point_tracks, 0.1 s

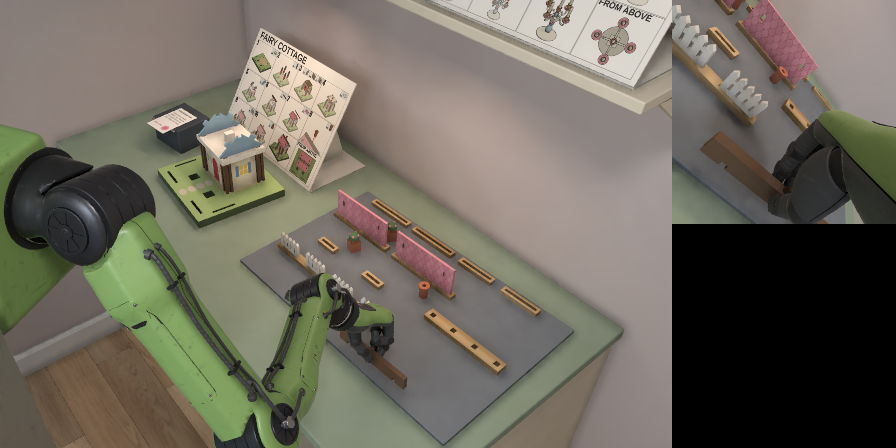R 70 241 1242, 17 87 47, 76 -42 50, 5, tips 15 34 124, 23 54 126, 7 54 125, -10 41 58. Base. Camera 1859, 1 -77 -64
0: (362.5, 299.3, 1.186)
1: (367.5, 354.5, 1.236)
2: (377.1, 347.6, 1.249)
3: (0.015, 0.034, 0.124)
4: (0.023, 0.054, 0.126)
5: (0.007, 0.054, 0.125)
6: (-0.010, 0.041, 0.058)
base: (0.000, 0.000, 0.000)

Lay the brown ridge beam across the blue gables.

0: (361.6, 295.2, 1.180)
1: (368.5, 350.0, 1.231)
2: (376.3, 344.4, 1.241)
3: (0.017, 0.052, 0.118)
4: (0.021, 0.044, 0.122)
5: (0.005, 0.047, 0.121)
6: (-0.010, 0.042, 0.057)
